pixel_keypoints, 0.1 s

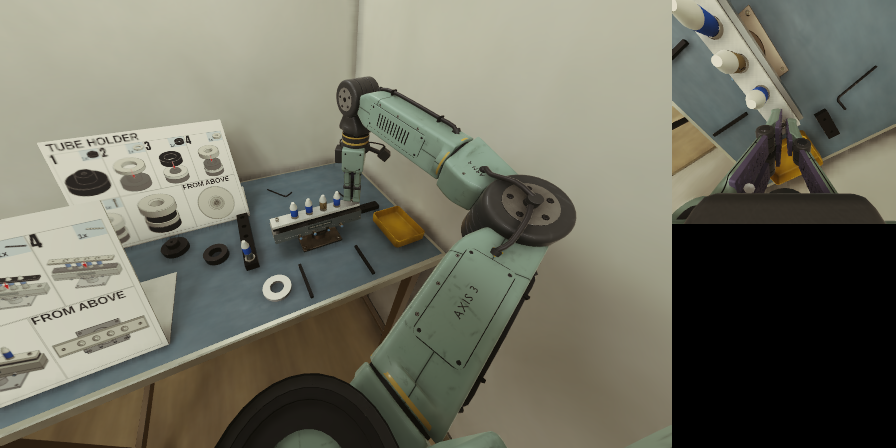R 46 -84 632, 0 74 68, 18 -67 72, 4. Base. Head -16 43. Camera 493, 0 -73 -68

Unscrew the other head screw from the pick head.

R516395500516457505514452495
